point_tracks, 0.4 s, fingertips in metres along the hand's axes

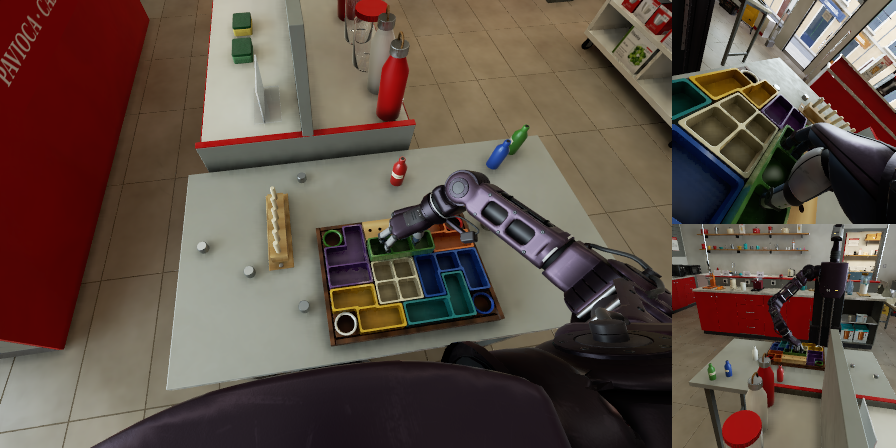R 149 45 704, 2 48 87, -99 14 -5, 48, tips 13 10 107, 22 70 106, 1 71 106, -8 34 55, -18 33 50. Base. Camera 699, 0 -48 -88
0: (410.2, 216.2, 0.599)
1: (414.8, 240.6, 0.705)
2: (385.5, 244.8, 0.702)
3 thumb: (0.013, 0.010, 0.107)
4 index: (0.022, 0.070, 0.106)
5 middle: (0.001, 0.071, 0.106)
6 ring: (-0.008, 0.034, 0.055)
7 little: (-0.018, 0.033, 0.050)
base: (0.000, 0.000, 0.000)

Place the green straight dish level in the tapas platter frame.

0: (408.5, 221.4, 0.615)
1: (409.6, 244.7, 0.722)
2: (387.3, 247.6, 0.720)
3 thumb: (0.015, 0.043, 0.100)
4 index: (0.020, 0.055, 0.105)
5 middle: (0.002, 0.056, 0.102)
7 little: (-0.018, 0.032, 0.050)
